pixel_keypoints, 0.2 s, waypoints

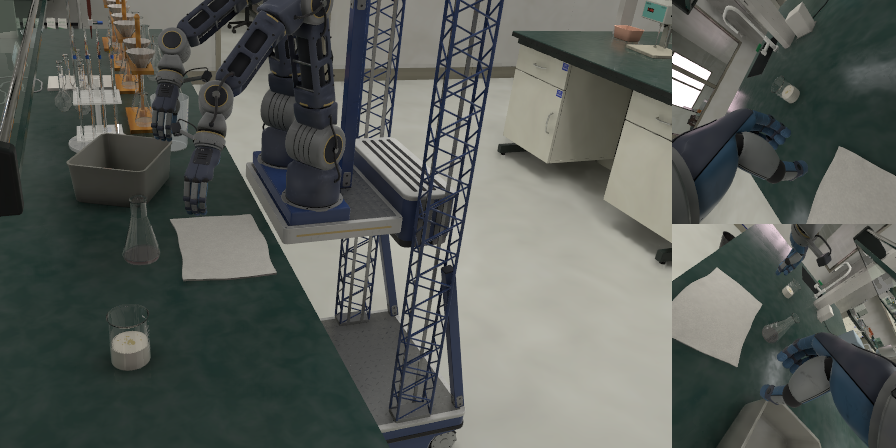R -407 -223 1662, -7 89 45, -7 45 -89, 38, tips 12 14 104, 18 65 105, 3 65 105, -10 65 102. L -287 -41 1396, -7 89 45, 12 -44 89, 38, tips 12 -14 104, 18 -65 105, 3 -65 105, -10 -65 102. Camera 1641, 7 -89 -45

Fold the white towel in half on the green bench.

R334301498337366498334378498t500500499i500500500m500500500r500500500 L358394503362466503357485503t500500499i500500500m500500500r500499500
